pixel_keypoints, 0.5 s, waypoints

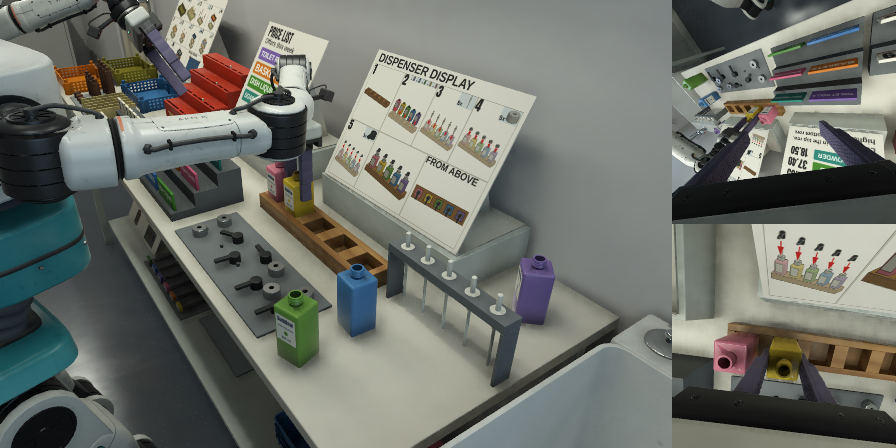R -81 -74 1181, 0 86 51, 55 42 -72, 49. L -355 -326 1245, 60 78 20, -32 0 95, 128. Base. Camera 1445, 0 -86 -51

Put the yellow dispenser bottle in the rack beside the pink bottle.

R460371500452437505472459495 L312222500 B500500500
